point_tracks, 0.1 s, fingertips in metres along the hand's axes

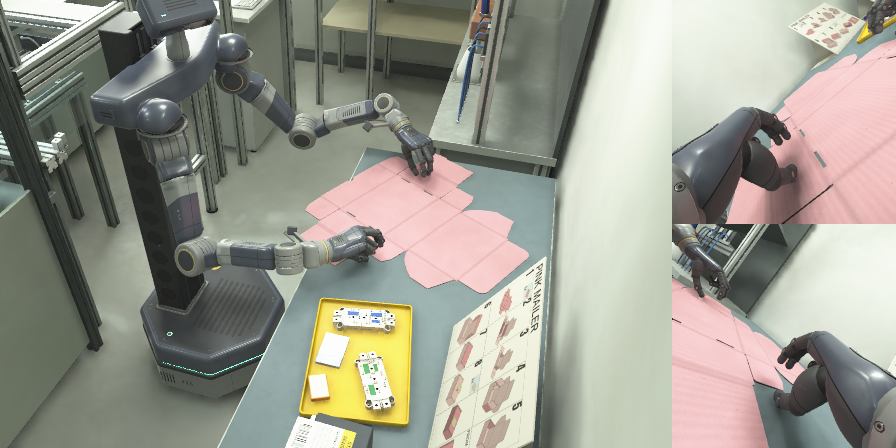R 87 66 1597, 63 37 68, 65 -72 -22, 37, tips 8 23 123, 24 75 125, 6 75 125, -10 40 66, -21 39 60. L 251 -156 1863, 27 94 22, -46 -8 89, 37, tips 13 -23 124, 24 -75 125, 6 -75 126, -10 -40 66, -22 -39 59. Base. Camera 1954, 0 -77 -64
0: (339.7, 232.2, 1.515)
1: (361.6, 256.8, 1.604)
2: (376.4, 240.9, 1.591)
3 thumb: (0.008, 0.023, 0.123)
4 index: (0.024, 0.075, 0.125)
5 middle: (0.006, 0.075, 0.125)
6 ring: (-0.010, 0.040, 0.066)
7 little: (-0.021, 0.039, 0.060)
10: (409.3, 132.1, 1.836)
11: (413.5, 170.9, 1.888)
12: (424.5, 171.0, 1.838)
13 thumb: (0.013, -0.023, 0.124)
14 index: (0.024, -0.075, 0.125)
15 middle: (0.006, -0.075, 0.126)
16 ring: (-0.010, -0.040, 0.066)
17 little: (-0.022, -0.039, 0.059)
base: (0.000, 0.000, 0.000)

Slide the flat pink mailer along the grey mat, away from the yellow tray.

0: (337.0, 232.3, 1.517)
1: (357.1, 259.3, 1.606)
2: (376.2, 238.4, 1.590)
3 thumb: (0.004, 0.005, 0.123)
10: (406.6, 133.3, 1.841)
11: (408.4, 171.9, 1.904)
12: (423.7, 172.3, 1.832)
13 thumb: (0.017, 0.001, 0.125)
17 little: (-0.021, -0.039, 0.059)
base: (-0.024, -0.001, -0.001)
